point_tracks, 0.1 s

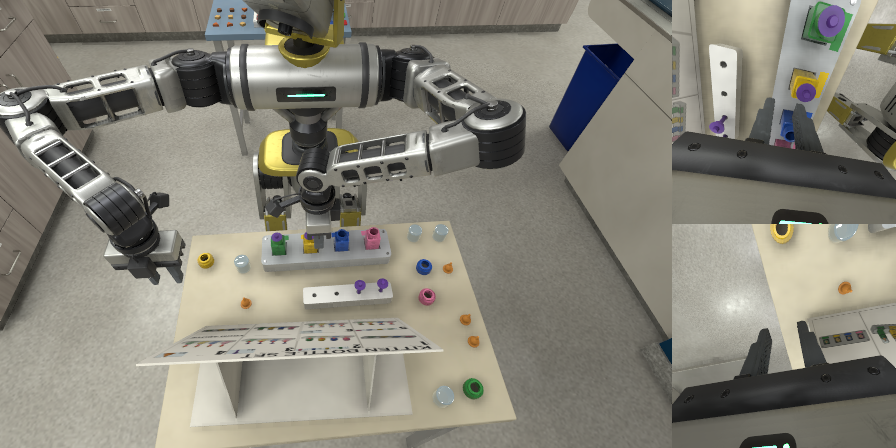R -327 102 697, -2 59 80, 100 -6 7, 34. L -39 30 800, -2 59 80, -8 -80 59, 24. Base. Camera 1614, 2 -59 -81
0: (139.8, 241.5, 0.600)
1: (151.3, 276.7, 0.695)
2: (179.9, 274.9, 0.698)
10: (316.3, 201.6, 0.704)
11: (317.0, 228.2, 0.813)
12: (318.0, 244.7, 0.787)
base: (0.000, 0.000, 0.000)

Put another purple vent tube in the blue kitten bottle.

0: (140.0, 241.6, 0.600)
1: (151.5, 276.8, 0.695)
2: (180.0, 275.0, 0.698)
10: (336.2, 218.7, 0.683)
11: (334.1, 243.5, 0.792)
12: (335.8, 261.1, 0.766)
